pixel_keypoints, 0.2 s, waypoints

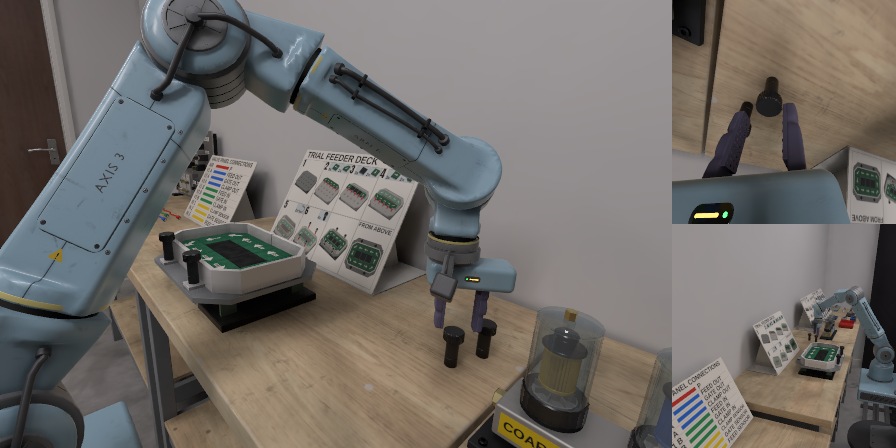R 149 130 477, -3 97 25, -99 -7 15, 38. Base. Camera 315, 2 -97 -26

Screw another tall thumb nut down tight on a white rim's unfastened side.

R615527507628654506582646507
